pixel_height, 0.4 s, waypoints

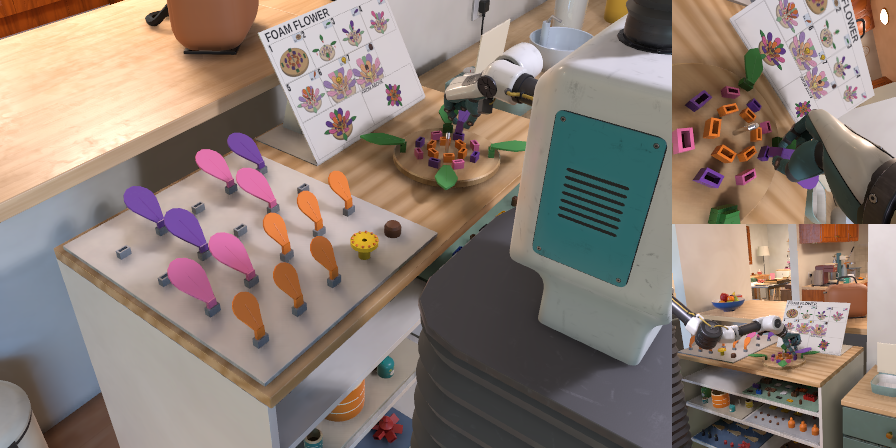R 261 708 1337, 9 93 34, -84 -11 53, 4, tips 16 33 124, 16 59 125, 7 45 62, -10 43 56, -22 42 51. Base. Camera 774, -1 59 81, 100 2 0

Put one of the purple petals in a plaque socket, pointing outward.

R460122062502500496496t501508498i501493498m500500500r500500500l501499501 B500500500
